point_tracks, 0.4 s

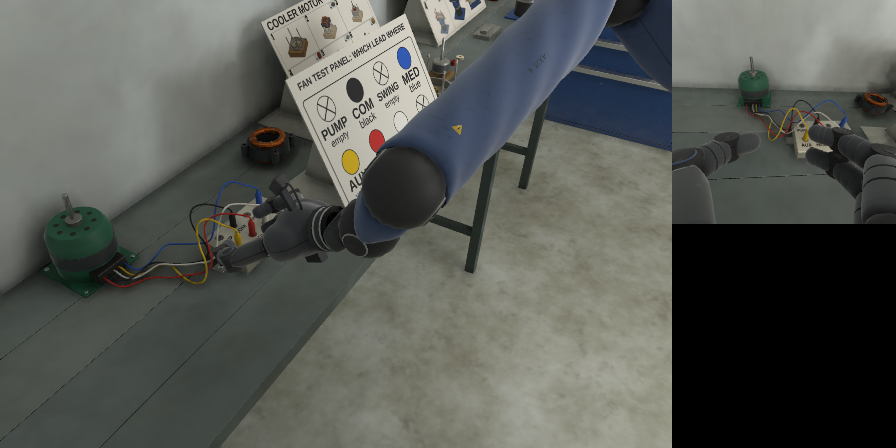R -139 14 889, -69 4 73, 61 -52 60, 56, tips 0 -40 165, 15 38 166, -15 38 166. Base. Camera 725, -1 -77 -63
0: (294.1, 229.5, 0.802)
1: (227.1, 245.5, 0.867)
2: (261.5, 219.5, 0.912)
3: (0.000, -0.040, 0.165)
4: (0.015, 0.038, 0.166)
5: (-0.015, 0.038, 0.166)
base: (0.000, 0.000, 0.000)

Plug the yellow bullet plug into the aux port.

0: (290.6, 225.5, 0.790)
1: (224.1, 244.4, 0.855)
2: (259.2, 217.9, 0.901)
3: (0.000, -0.040, 0.164)
4: (0.015, 0.039, 0.166)
